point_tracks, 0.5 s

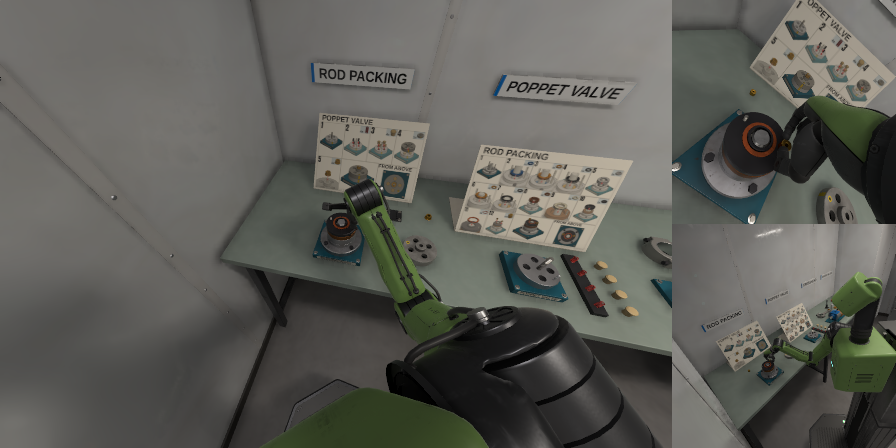R 54 -8 709, 0 66 75, 10 -75 66, 5, tips 17 33 107, 20 60 109, 7 44 72, -10 41 64. Base. Head -26 49. Camera 638, 0 -66 -75
0: (354.7, 191.4, 0.619)
1: (352.0, 223.3, 0.701)
2: (352.4, 217.6, 0.717)
3: (0.017, 0.033, 0.107)
4: (0.020, 0.060, 0.109)
5: (0.007, 0.044, 0.072)
6: (-0.010, 0.041, 0.064)
base: (0.000, 0.000, 0.000)
head: (-0.451, 0.849)

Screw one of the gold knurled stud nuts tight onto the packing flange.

0: (354.6, 191.6, 0.621)
1: (351.9, 224.1, 0.701)
2: (352.3, 217.2, 0.721)
3: (0.017, 0.029, 0.107)
4: (0.018, 0.065, 0.108)
5: (0.007, 0.044, 0.071)
